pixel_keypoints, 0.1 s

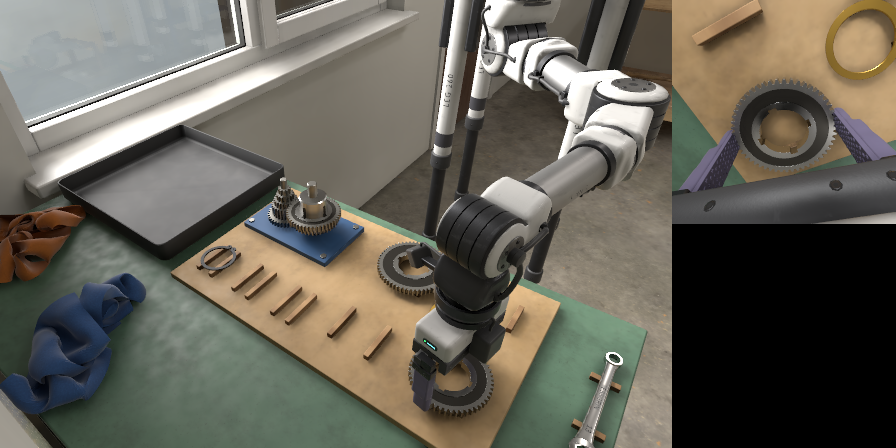R 144 186 580, 3 78 62, 75 -43 51, 99. Camera 545, -3 -78 -62

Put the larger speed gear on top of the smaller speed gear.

R625611494584746501637673489
